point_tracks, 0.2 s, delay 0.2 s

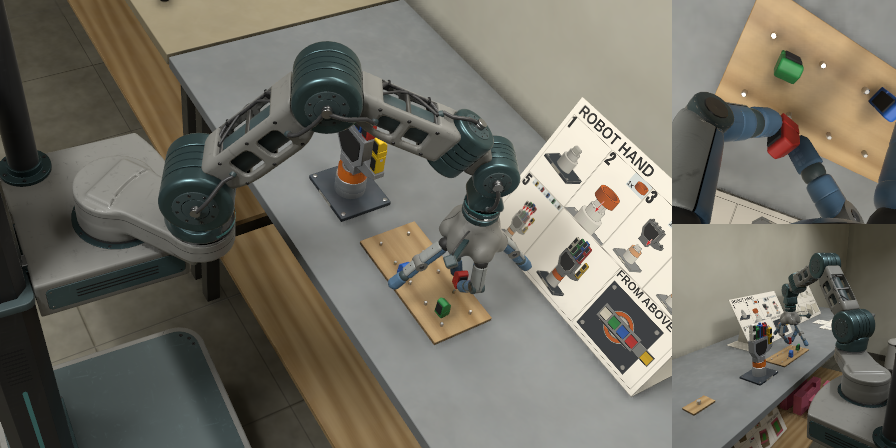R 212 91 1484, -9 67 73, -24 -73 64, 14, tips 0 -16 154, 119 0 143, 0 17 155, -118 0 143. Base. Camera 2044, 9 -67 -73
0: (473.8, 229.1, 1.396)
1: (462.7, 283.8, 1.474)
2: (456.1, 268.6, 1.495)
3: (0.000, -0.016, 0.154)
4: (0.119, 0.000, 0.143)
5: (0.000, 0.017, 0.155)
6: (-0.118, 0.000, 0.143)
base: (0.000, 0.000, 0.000)

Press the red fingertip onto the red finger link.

0: (458.1, 163.2, 1.362)
1: (445.9, 219.7, 1.444)
2: (442.8, 210.9, 1.457)
3: (0.000, 0.008, 0.138)
4: (0.107, 0.000, 0.151)
5: (0.000, -0.022, 0.124)
6: (-0.107, 0.000, 0.151)
